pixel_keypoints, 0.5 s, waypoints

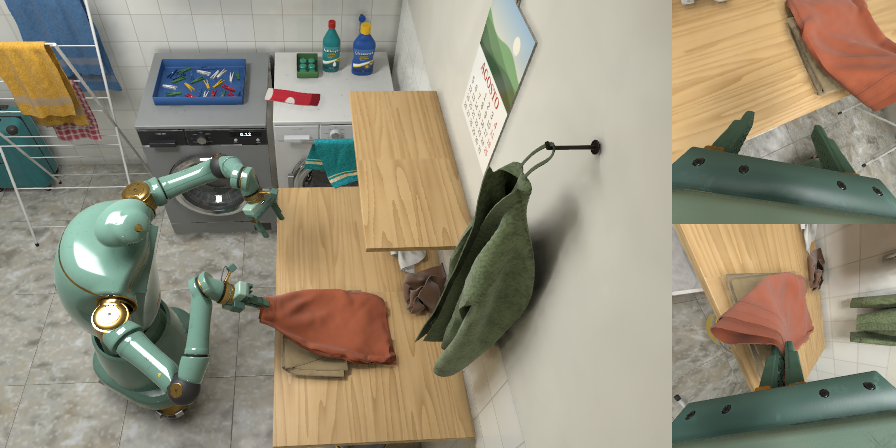R -225 254 1596, 80 33 51, 60 -51 -62, 5. L -217 5 1744, 40 74 54, -52 67 -53, 80. Base. Camera 2450, 3 -60 -80

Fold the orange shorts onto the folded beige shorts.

R393588460422610469425607474 L420461500 B500500500
